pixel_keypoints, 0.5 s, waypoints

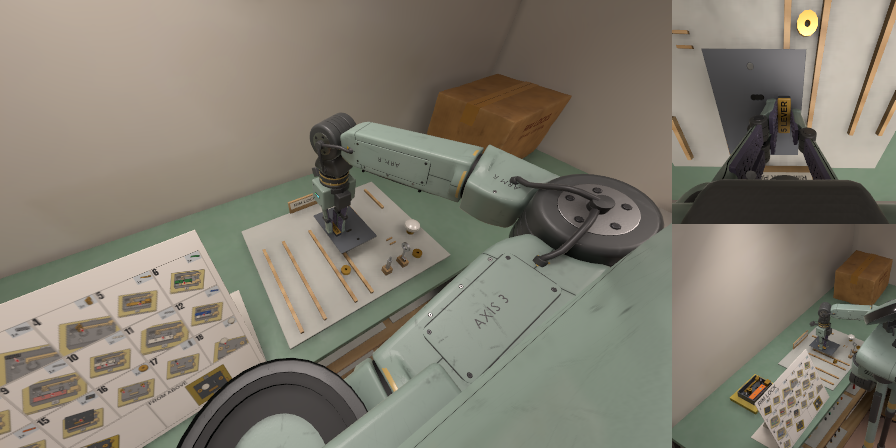R -5 2 632, -1 67 74, -85 38 -35, 16. Base. Head -30 48. Camera 541, 0 -67 -74

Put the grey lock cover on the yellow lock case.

R474422451481476461473485457 B500500500
